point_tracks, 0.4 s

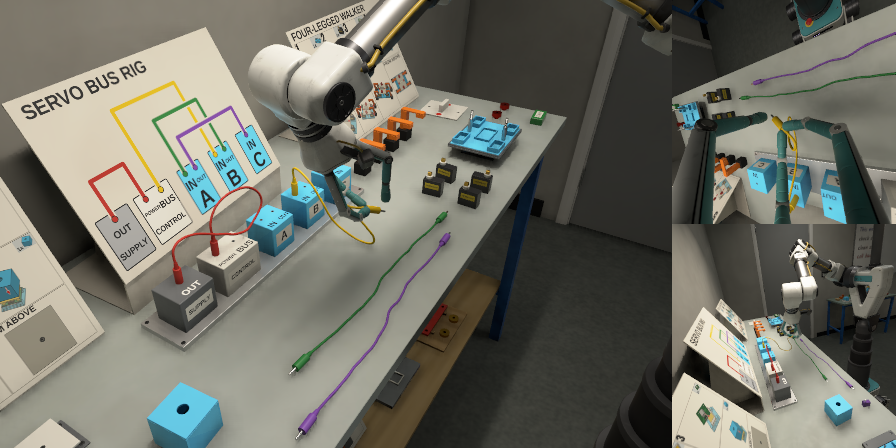R 48 -27 905, 38 53 76, -87 48 10, 21, tips 0 -36 200, 6 1 195, -8 1 195. Base. Camera 610, -1 -82 -57
0: (336.7, 162.6, 0.814)
1: (374.7, 200.7, 0.903)
2: (353.3, 212.5, 0.907)
3: (0.000, -0.036, 0.200)
4: (0.006, 0.001, 0.195)
5: (-0.008, 0.001, 0.195)
base: (0.000, 0.000, 0.000)

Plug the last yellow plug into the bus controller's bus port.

0: (321.0, 138.3, 0.767)
1: (328.0, 195.6, 0.861)
2: (303.7, 195.6, 0.857)
4: (-0.007, -0.001, 0.190)
5: (0.004, 0.000, 0.191)
